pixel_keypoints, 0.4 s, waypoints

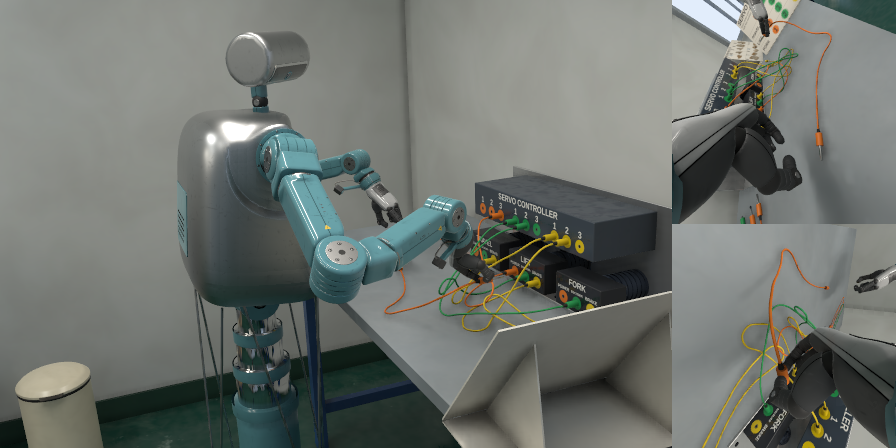R 329 125 1458, 76 64 12, -23 9 97, 4, tips 18 33 106, 18 59 108, 7 45 63. L 161 15 1945, 27 88 40, -60 -17 78, 13, tips 18 -27 107, 17 -66 108, 7 -44 74. Base. Camera 653, -7 -96 -26

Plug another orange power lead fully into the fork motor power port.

R673558500716606506712607501t500510495i502489494m500500500 L544451500552506498557508502t500500500i500500500m500500500 B500500500
